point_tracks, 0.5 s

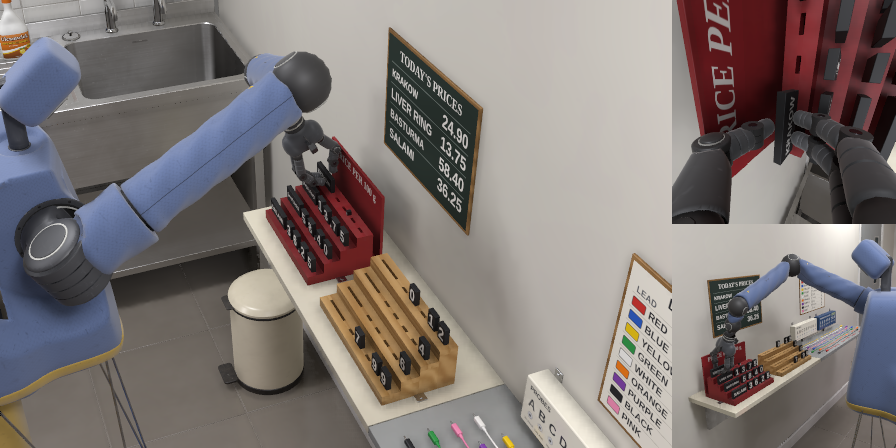R -31 -138 2447, 41 62 66, -82 57 -3, 22, tips 0 -24 177, 15 21 177, -15 21 178. Base. Camera 1449, 1 -82 -58
0: (303.7, 140.4, 2.367)
1: (329.8, 166.7, 2.447)
2: (316.7, 175.7, 2.446)
3: (0.000, -0.024, 0.177)
4: (0.015, 0.021, 0.177)
5: (-0.015, 0.021, 0.178)
base: (0.000, 0.000, 0.000)

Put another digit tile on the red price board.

0: (304.0, 126.1, 2.331)
1: (330.6, 153.2, 2.411)
2: (317.2, 162.5, 2.410)
3: (0.000, -0.023, 0.177)
4: (0.015, 0.022, 0.177)
5: (-0.015, 0.022, 0.178)
